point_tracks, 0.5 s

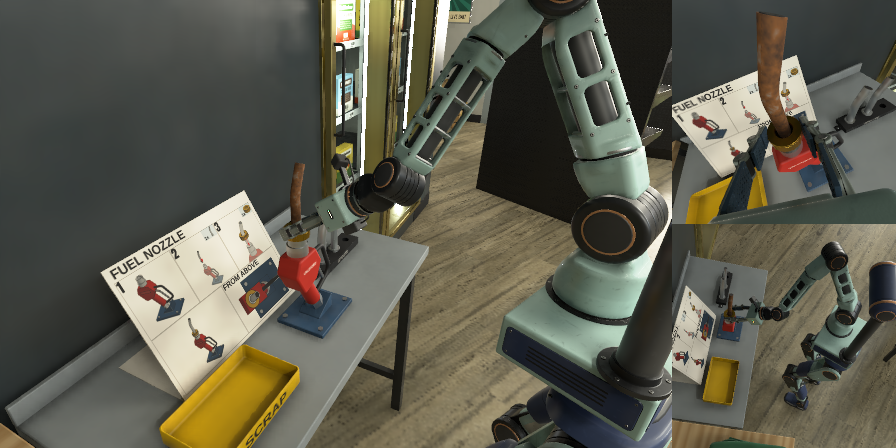R -77 6 913, -64 27 72, 63 -37 69, 53. Camera 720, 0 -88 -47
0: (334.8, 209.5, 0.826)
1: (286.1, 232.6, 0.888)
2: (310.1, 219.7, 0.938)

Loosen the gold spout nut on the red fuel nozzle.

0: (345.6, 197.9, 0.872)
1: (296.5, 232.9, 0.888)
2: (301.8, 219.5, 0.941)
